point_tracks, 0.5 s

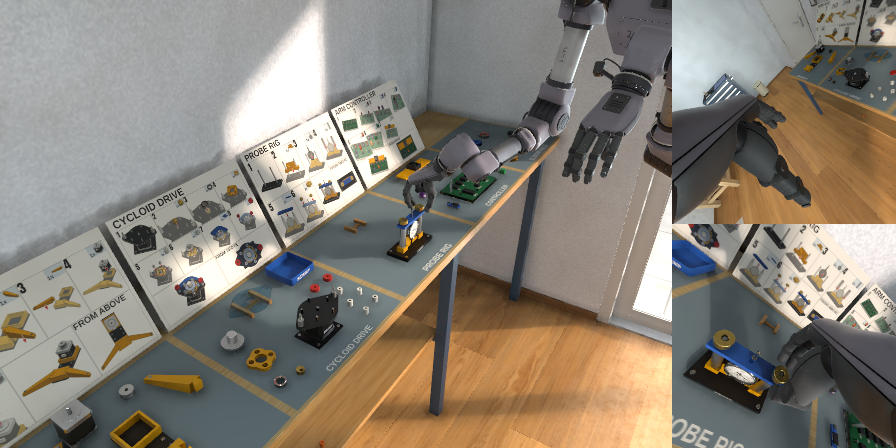R 241 -54 1588, 2 85 52, -80 -30 52, 35, tips 15 21 124, 23 72 125, 5 71 125, -12 41 60, -27 38 55. L 478 -114 1033, 3 85 52, 78 -35 53, 96, tips 15 12 123, 26 -105 124, 5 -106 125, -16 -106 122, -40 -102 103. Base. Camera 911, -3 -85 -52
0: (420.5, 167.0, 1.526)
1: (426.5, 207.2, 1.574)
2: (409.8, 201.8, 1.603)
3: (0.015, 0.021, 0.124)
4: (0.023, 0.072, 0.125)
5: (0.005, 0.071, 0.125)
6: (-0.012, 0.041, 0.060)
7: (-0.027, 0.038, 0.055)
10: (602.3, 100.8, 0.971)
11: (604.2, 153.8, 1.064)
12: (571.4, 171.8, 1.003)
13: (0.015, 0.012, 0.123)
14: (0.026, -0.105, 0.124)
15: (0.005, -0.106, 0.125)
16: (-0.016, -0.106, 0.122)
17: (-0.040, -0.102, 0.103)
base: (0.000, 0.000, 0.000)

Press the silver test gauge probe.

0: (420.6, 164.4, 1.521)
1: (427.3, 205.0, 1.569)
2: (409.3, 199.2, 1.600)
3: (0.015, 0.020, 0.124)
4: (0.023, 0.074, 0.125)
5: (0.005, 0.074, 0.125)
6: (-0.011, 0.040, 0.066)
7: (-0.027, 0.037, 0.059)
